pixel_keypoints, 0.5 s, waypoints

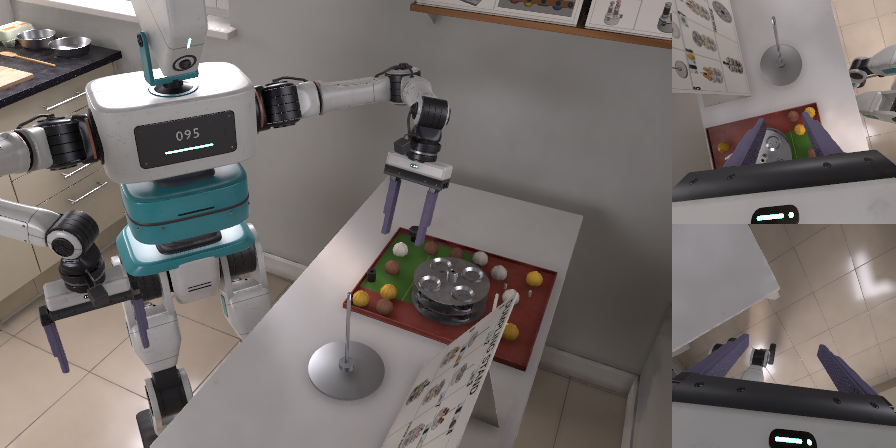R -417 230 1107, -2 83 56, -89 24 -38, 128. L 142 21 1301, -19 93 31, -85 -31 43, 68. Base. Camera 1758, 2 -83 -56

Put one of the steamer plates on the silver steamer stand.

R256614500 L585441528560518510598526529 B500500500
